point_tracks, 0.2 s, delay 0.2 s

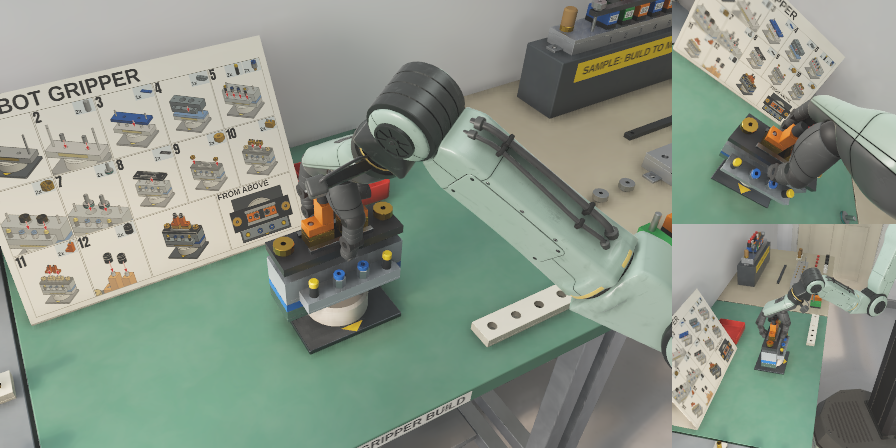R -1 8 805, 1 76 65, -47 -57 67, 50, tips 20 21 149, 31 90 150, 8 90 150, -14 51 67. Camera 1524, -1 -75 -66
0: (333.0, 150.0, 0.726)
1: (347.5, 246.0, 0.781)
2: (321.4, 213.8, 0.828)
3: (0.020, 0.021, 0.149)
4: (0.031, 0.090, 0.150)
5: (0.008, 0.090, 0.150)
6: (-0.014, 0.051, 0.067)

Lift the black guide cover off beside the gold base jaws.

0: (332.5, 132.1, 0.710)
1: (344.2, 227.7, 0.771)
2: (323.2, 202.5, 0.807)
3: (0.023, 0.059, 0.138)
4: (0.029, 0.070, 0.145)
5: (0.007, 0.071, 0.143)
6: (-0.014, 0.051, 0.068)
